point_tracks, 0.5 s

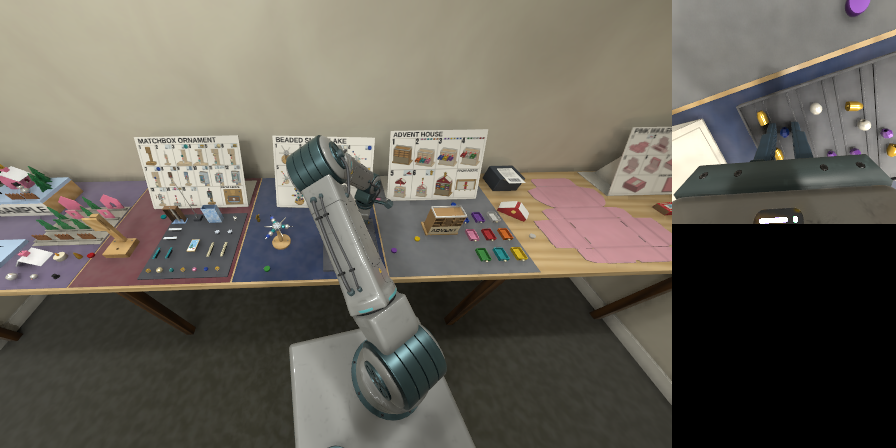R 105 6 921, 0 66 75, -20 73 -65, 20. Base. Camera 713, 0 -66 -75
0: (363.5, 203.1, 0.831)
1: (361.2, 220.9, 0.934)
2: (360.0, 228.1, 0.908)
base: (0.000, 0.000, 0.000)

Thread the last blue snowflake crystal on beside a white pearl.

0: (363.8, 200.4, 0.821)
1: (361.3, 219.6, 0.921)
2: (360.4, 224.9, 0.902)
